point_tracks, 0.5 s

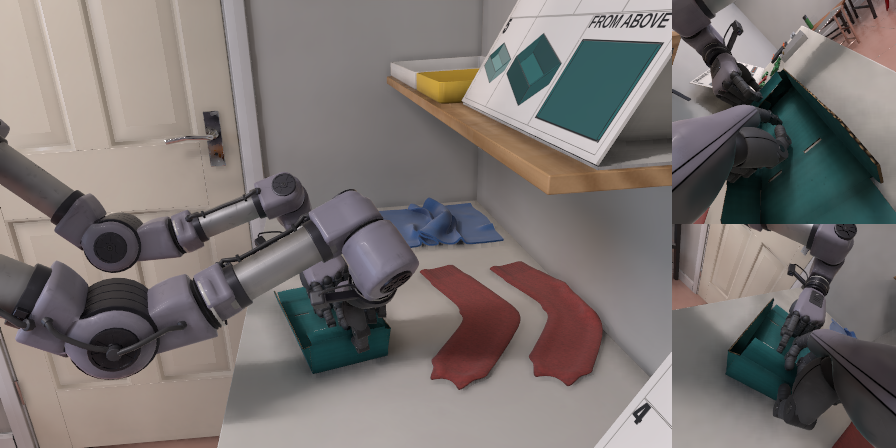R 29 182 813, 6 91 41, -22 -39 89, 5, tips 16 35 106, 23 65 99, 5 44 69, -11 40 61, -27 37 56. L -13 168 967, 28 93 25, -30 -16 94, 0, tips 32 -78 95, 27 -118 118, 5 -40 64, -11 -37 58, -27 -36 55. Base. Camera 490, -6 -93 -35
0: (350.2, 273.3, 0.764)
1: (356.1, 345.9, 0.802)
2: (352.0, 336.3, 0.825)
3: (0.016, 0.035, 0.106)
4: (0.023, 0.065, 0.099)
5: (0.005, 0.044, 0.069)
6: (-0.011, 0.040, 0.061)
7: (-0.027, 0.037, 0.056)
10: (308.9, 254.8, 0.937)
11: (326.5, 312.8, 0.976)
12: (329.7, 316.4, 0.957)
13: (0.032, -0.078, 0.095)
14: (0.027, -0.118, 0.118)
15: (0.005, -0.040, 0.064)
16: (-0.011, -0.037, 0.058)
17: (-0.027, -0.036, 0.055)
base: (0.000, 0.000, 0.000)

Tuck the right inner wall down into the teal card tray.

0: (347.0, 275.3, 0.763)
1: (352.3, 347.2, 0.803)
2: (349.1, 339.5, 0.821)
3: (0.018, 0.051, 0.100)
4: (0.021, 0.051, 0.103)
5: (0.005, 0.044, 0.065)
6: (-0.011, 0.041, 0.057)
7: (-0.027, 0.038, 0.053)
10: (306.0, 257.1, 0.936)
11: (323.8, 315.1, 0.975)
12: (326.9, 318.7, 0.956)
13: (0.032, -0.078, 0.094)
14: (0.023, -0.080, 0.126)
16: (-0.011, -0.038, 0.058)
